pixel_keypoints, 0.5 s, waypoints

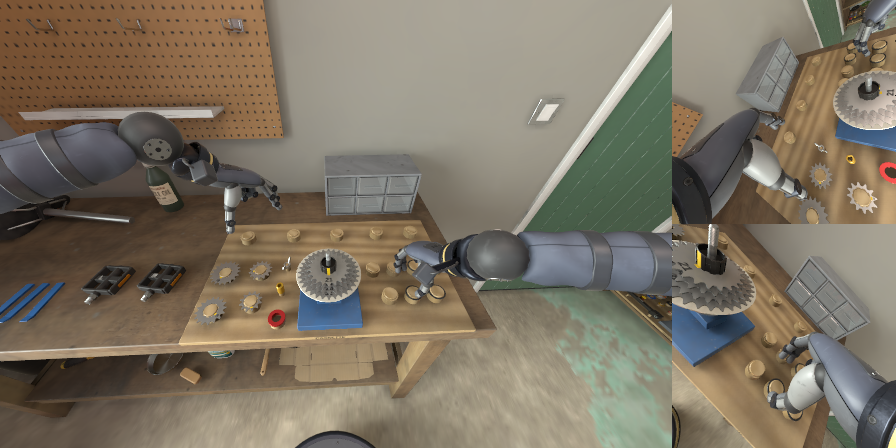R 170 128 519, -5 75 66, -34 -63 70, 55, tips 15 12 124, 24 81 125, 6 83 125, -10 40 66, -21 39 59. L -181 -19 504, 1 76 65, -67 49 -56, 96, tips 15 12 123, 24 -105 124, 6 -107 125, -10 -40 66, -21 -39 59. Base. Camera 543, 0 -75 -66

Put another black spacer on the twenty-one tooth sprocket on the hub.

R595541570591605574570574550t500502500i500500500m500499500r500500500l500500501 L402412499394504501439468502t500500500i500500500m500501501r500500501l500500501
